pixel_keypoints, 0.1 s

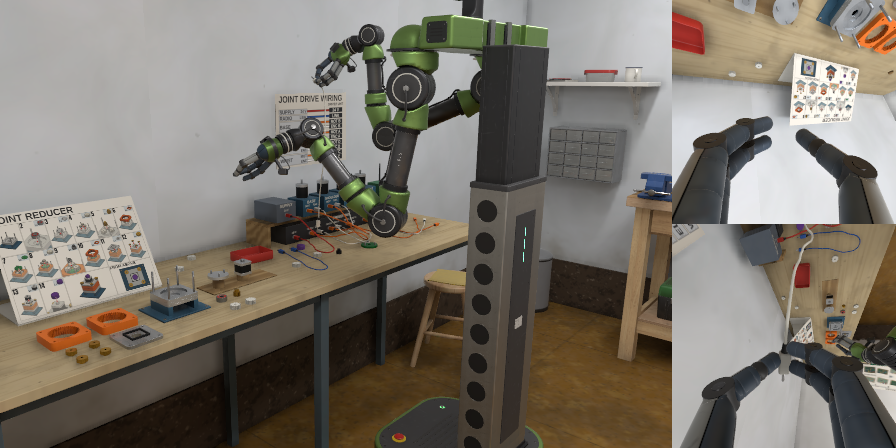R -59 -502 2093, -64 77 -2, 55 44 -71, 6, tips 0 -12 145, 12 12 146, -12 11 146. L -281 -151 1782, -79 54 30, -36 -2 -93, 25, tips 0 21 145, 12 -21 146, -12 -20 146. Base. Camera 1443, 0 -97 -24

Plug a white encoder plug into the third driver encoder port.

R504246502481284500483286503t500513494i500491496m500488495 L436388501403422504408424499t500501500i500500500m500500500 B500500500
